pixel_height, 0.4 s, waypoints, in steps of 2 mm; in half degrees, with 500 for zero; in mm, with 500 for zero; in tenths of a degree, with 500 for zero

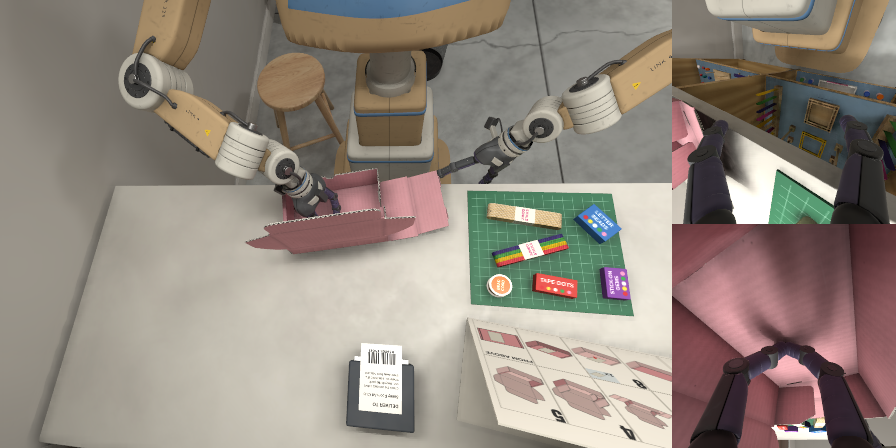R -116 755 289, 31 94 -13, 38 0 93, 0, tips 0 -3 144, 0 6 145. L 187 795 388, -50 86 -6, 86 51 9, 126, tips 0 74 146, 0 -75 146. Base. Camera 1573, -14 93 34, 99 15 0

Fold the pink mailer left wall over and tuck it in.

R334218407500500500500t500528480i500458468 L459177394501499499499t500500500i500498499 B500500500
